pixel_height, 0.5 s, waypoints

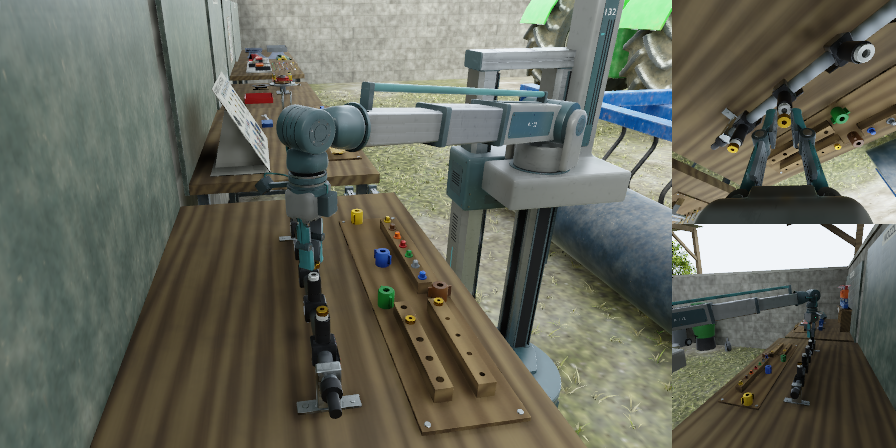R -48 400 736, 1 100 0, 47 0 88, 17. Camera 568, 0 41 91, 100 1 0

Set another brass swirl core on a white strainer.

R309259160500500500496
